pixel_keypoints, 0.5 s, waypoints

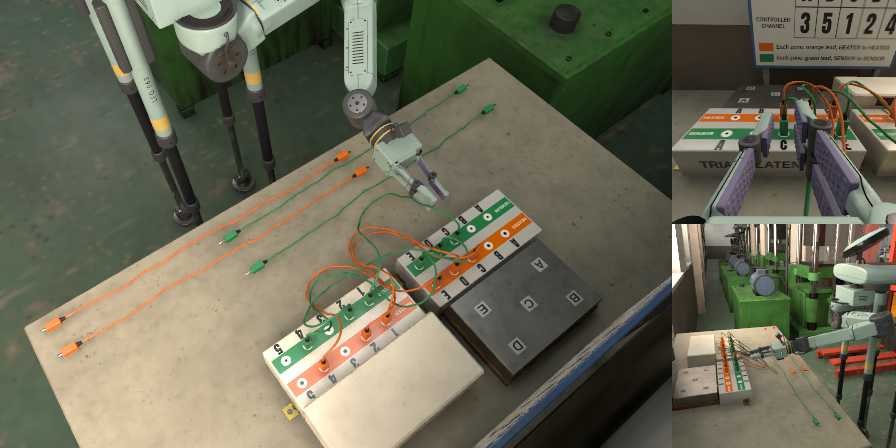R 196 -58 1062, 59 76 -29, -81 50 -32, 21. Base. Camera 1009, 1 -52 -86

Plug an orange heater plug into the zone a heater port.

R554366519590418484572424483 B500500500
